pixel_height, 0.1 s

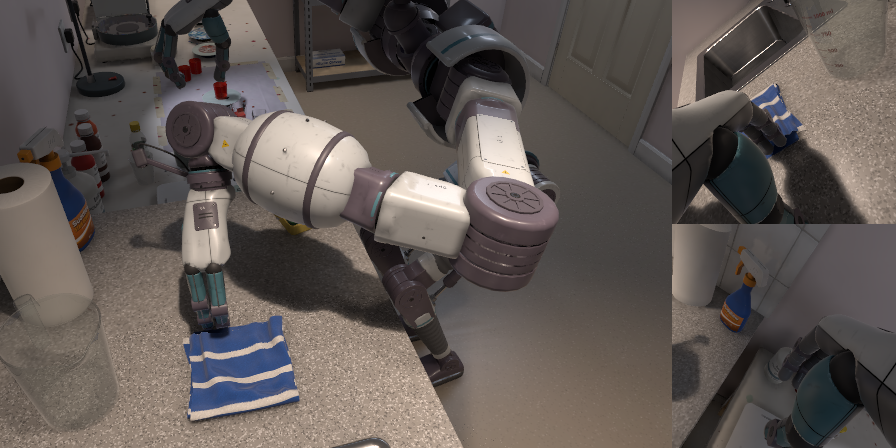R -253 456 1008, 0 100 0, -96 0 -27, 52, tips 21 22 153, 29 94 155, 6 94 154. L -190 647 629, -1 100 6, -19 -6 98, 89, tips 21 -4 154, 29 -113 155, 6 -112 155. Camera 832, 1 63 78, 100 -1 0

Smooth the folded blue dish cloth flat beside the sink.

R198073376500500500501t500500500i500499499m500500500 L204292205499497500503t500502500i500499500m500499500
